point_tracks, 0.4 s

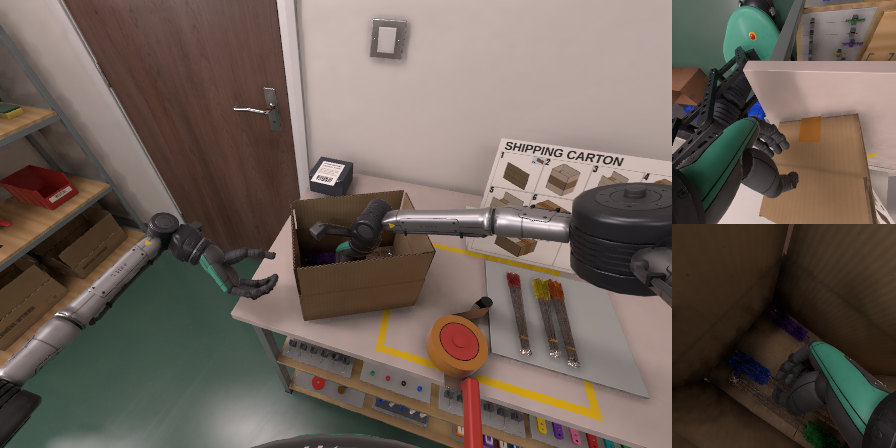R 21 146 671, -6 95 30, -23 -30 92, 13, tips 15 32 124, 21 59 126, 4 60 125, -12 57 122, -28 57 109. L -143 95 608, 99 -9 13, -6 -97 -23, 36, tips 15 -21 124, 21 -72 125, 4 -72 125, -12 -73 122, -28 -74 109. Base. Head 0 45. Camera 1434, 0 -69 -72
0: (347.0, 236.8, 0.635)
1: (345.4, 287.0, 0.656)
2: (341.8, 280.1, 0.686)
3: (0.015, 0.032, 0.124)
4: (0.021, 0.059, 0.126)
5: (0.004, 0.060, 0.125)
6: (-0.012, 0.057, 0.122)
7: (-0.028, 0.057, 0.109)
10: (212.2, 273.2, 0.592)
11: (268.1, 254.5, 0.602)
12: (271.1, 278.6, 0.615)
13: (0.015, -0.021, 0.124)
14: (0.021, -0.072, 0.125)
15: (0.004, -0.072, 0.125)
16: (-0.012, -0.073, 0.122)
17: (-0.028, -0.074, 0.109)
base: (0.000, 0.000, 0.000)
head: (0.000, 0.786)

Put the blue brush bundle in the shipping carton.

0: (347.0, 237.5, 0.637)
1: (344.7, 286.2, 0.663)
2: (342.4, 281.8, 0.682)
3: (0.017, 0.048, 0.119)
4: (0.020, 0.047, 0.121)
5: (0.004, 0.057, 0.123)
6: (-0.012, 0.054, 0.121)
10: (212.1, 273.2, 0.592)
11: (268.1, 254.6, 0.602)
12: (271.0, 278.5, 0.615)
